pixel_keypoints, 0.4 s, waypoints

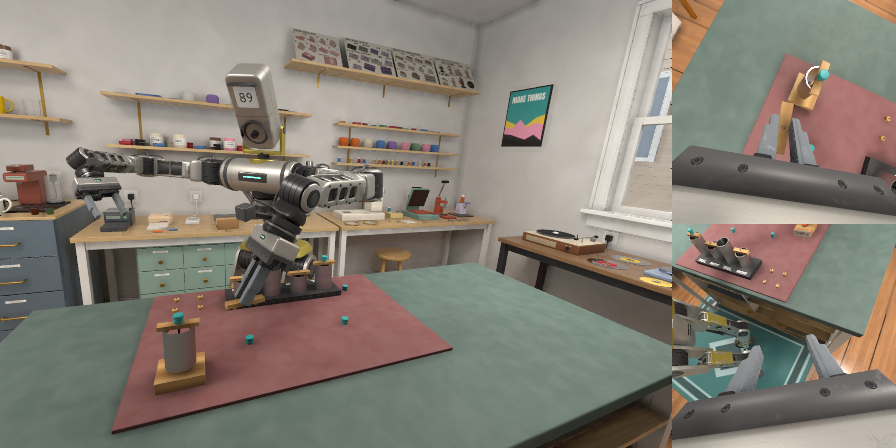R -689 -34 942, 56 81 -18, -50 16 -85, 60. L -162 127 550, -46 88 -9, -55 -21 81, 15. Base. Camera 1269, 6 -97 -22

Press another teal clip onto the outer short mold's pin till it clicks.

R259436498289479499260484498 L442516501408600497413609506 B500500588
